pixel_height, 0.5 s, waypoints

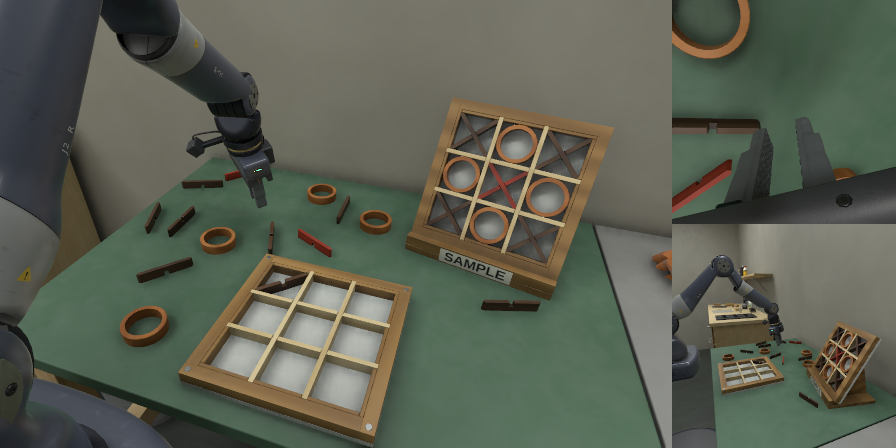R -145 435 722, 8 98 21, -47 -15 87, 22. Base. Camera 506, 1 57 82, 100 -2 0

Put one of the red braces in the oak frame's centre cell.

R242156063524496492500 B500500500
